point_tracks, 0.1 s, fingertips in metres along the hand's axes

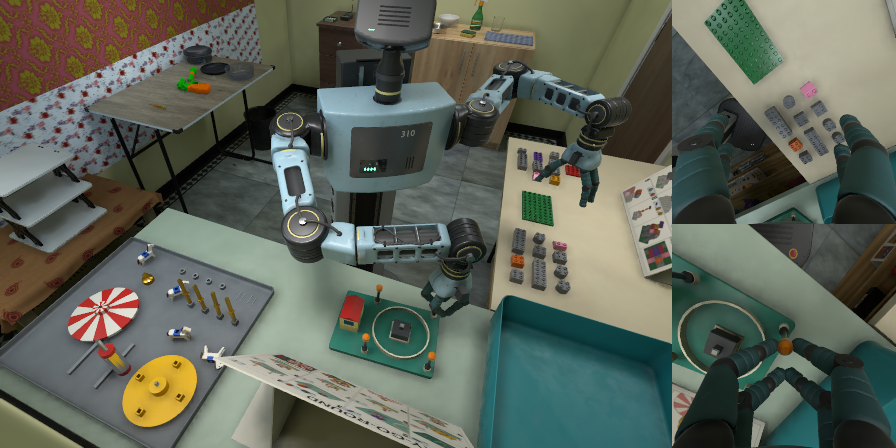R 248 190 824, 1 72 70, 97 -17 15, 12, tips 18 -13 131, 19 15 131, -19 7 130, -19 -5 131. L 637 -102 983, -1 73 68, 54 58 -61, 112, tips 19 66 131, 19 -66 131, -19 -66 131, -19 66 131. Base. Camera 1575, 1 -73 -69
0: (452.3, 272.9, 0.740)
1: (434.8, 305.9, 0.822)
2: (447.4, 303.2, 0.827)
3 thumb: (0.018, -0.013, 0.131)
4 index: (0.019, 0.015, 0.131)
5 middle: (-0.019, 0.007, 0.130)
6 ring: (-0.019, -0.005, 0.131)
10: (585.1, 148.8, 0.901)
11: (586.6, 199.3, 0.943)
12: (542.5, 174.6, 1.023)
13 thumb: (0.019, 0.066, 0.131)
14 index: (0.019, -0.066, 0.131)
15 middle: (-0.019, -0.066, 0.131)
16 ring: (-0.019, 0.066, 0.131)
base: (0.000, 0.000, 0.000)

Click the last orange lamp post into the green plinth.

0: (451.6, 273.5, 0.742)
1: (437.0, 305.9, 0.825)
2: (444.9, 304.2, 0.828)
3 thumb: (0.018, -0.008, 0.129)
4 index: (0.019, 0.008, 0.128)
5 middle: (-0.019, 0.000, 0.128)
6 ring: (-0.019, 0.002, 0.128)
10: (585.0, 148.8, 0.901)
11: (586.5, 199.2, 0.943)
12: (542.4, 174.6, 1.023)
